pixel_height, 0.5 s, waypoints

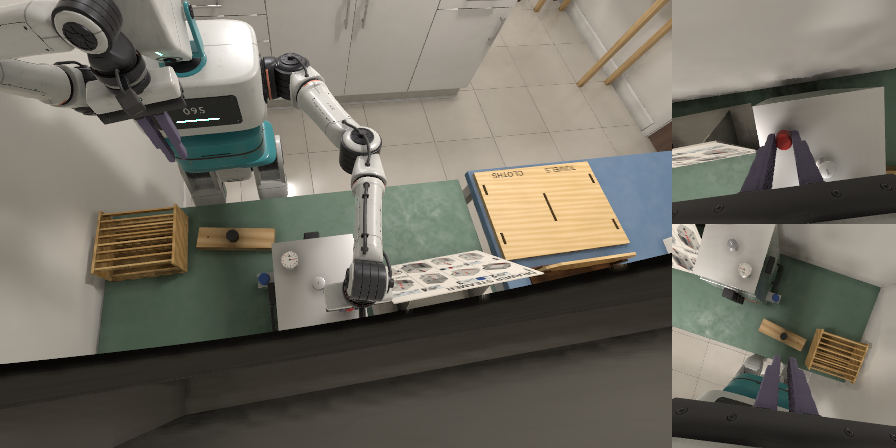R -278 556 377, 6 100 -7, -95 3 -32, 12. L 90 773 116, 0 100 0, -99 0 -15, 25. Base. Camera 1056, 7 92 39, 100 -8 0

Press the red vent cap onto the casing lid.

R175152501 L348304281500500500475 B500500500
